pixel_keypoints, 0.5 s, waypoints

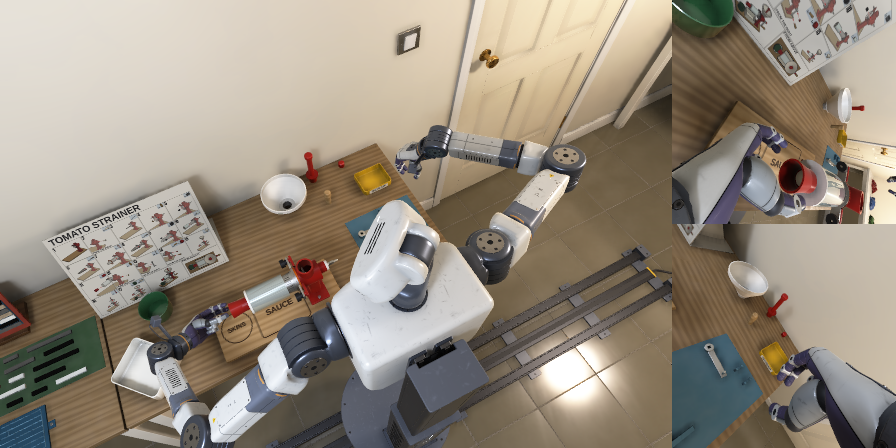R 241 -168 1467, 21 52 83, -74 -47 48, 33, tips 15 23 125, 23 71 125, 6 71 125, -10 40 66, -22 39 60. L -347 273 1396, 90 -40 20, 27 12 -96, 71, tips 16 -3 124, 23 -89 125, 6 -89 125, -10 -41 58, -22 -41 52. Base. Camera 2270, -7 -50 -86

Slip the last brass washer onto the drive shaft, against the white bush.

R544447529561474532538472530t500487500i500511500m500511500r500500500l500500500 L335614450380619489370593480t500500500i501498501m500498500r500502506l501501507 B500500500
